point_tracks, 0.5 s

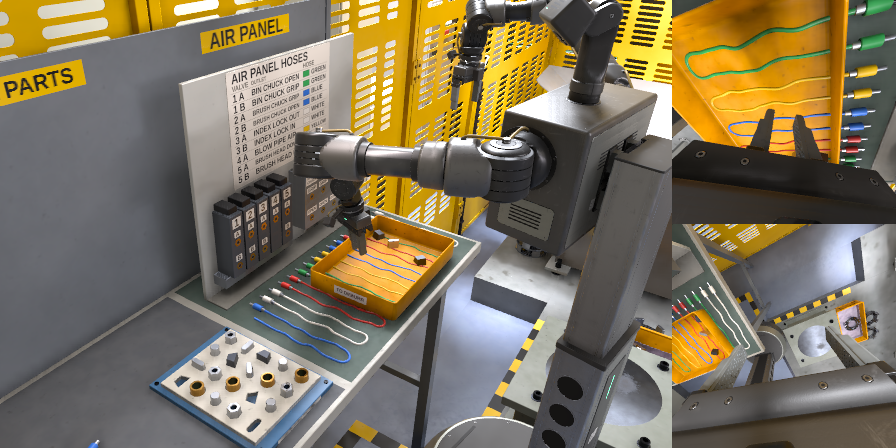R 416 -395 1840, -2 87 50, 70 -34 62, 110. L 64 66 1580, 17 84 52, -50 -38 77, 27. Base. Camera 936, 2 -87 -50
0: (468.8, 63.3, 1.780)
1: (452.1, 105.0, 1.799)
2: (474.8, 96.5, 1.880)
10: (351.4, 210.0, 1.518)
11: (353.6, 243.2, 1.599)
12: (362.7, 250.2, 1.562)
base: (0.000, 0.000, 0.000)

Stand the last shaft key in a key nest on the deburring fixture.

0: (468.9, 63.2, 1.780)
1: (452.2, 104.9, 1.799)
2: (474.8, 96.5, 1.880)
10: (376.4, 195.2, 1.608)
11: (381.0, 225.9, 1.692)
12: (386.4, 233.7, 1.652)
